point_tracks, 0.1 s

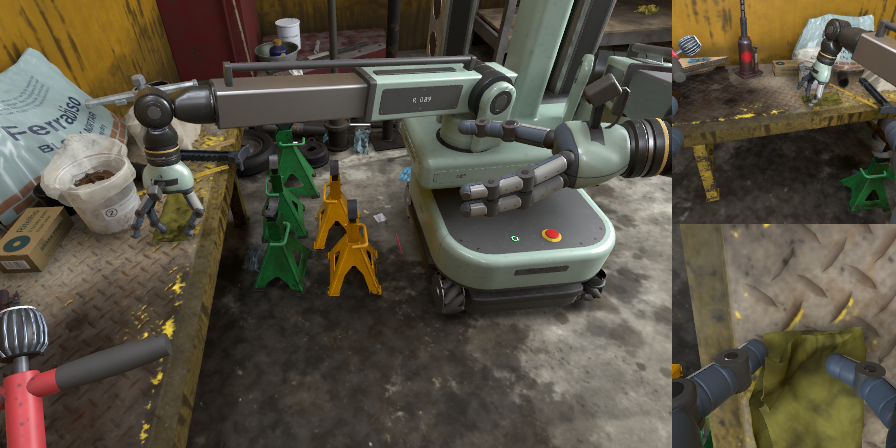R -321 10 816, -2 86 50, -100 2 -8, 60, tips 0 -19 147, 12 82 143, -12 35 146. L 157 -74 460, -96 2 29, 20 -67 71, 126, tips 0 75 145, 12 -74 147, -12 -74 147. Camera 1024, -4 -73 -68
0: (166.5, 173.6, 0.755)
1: (197.9, 227.7, 0.819)
2: (157.4, 228.6, 0.812)
3: (0.000, -0.019, 0.147)
4: (0.012, 0.082, 0.143)
5: (-0.012, 0.035, 0.146)
10: (591.1, 150.9, 0.425)
11: (469.4, 127.0, 0.512)
12: (474.7, 198.7, 0.408)
13: (0.000, 0.075, 0.145)
14: (0.012, -0.074, 0.147)
15: (-0.012, -0.074, 0.147)

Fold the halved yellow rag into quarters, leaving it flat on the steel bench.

0: (166.6, 164.2, 0.745)
1: (198.3, 219.7, 0.809)
2: (157.0, 220.5, 0.802)
